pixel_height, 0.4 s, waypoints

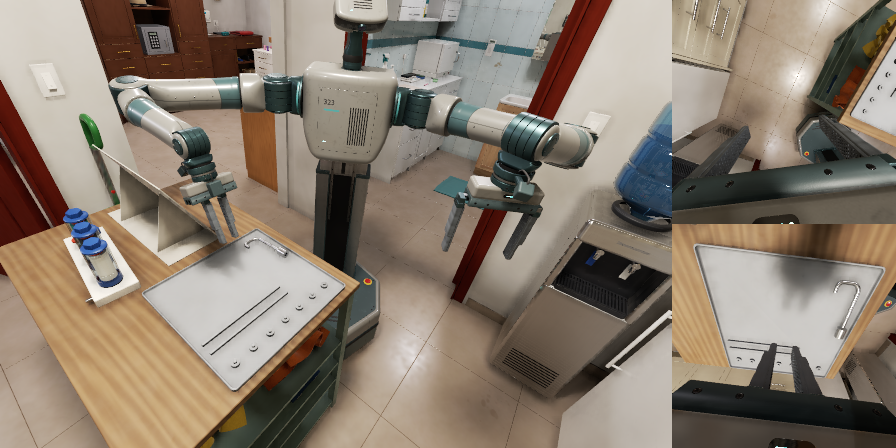R -259 559 666, 29 92 -25, 64 0 76, 27. L 351 429 520, 0 100 0, -99 0 11, 128. Base. Camera 727, 5 60 80, 100 -8 0

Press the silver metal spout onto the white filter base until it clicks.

R251240150497497496503 L476247298 B500500500
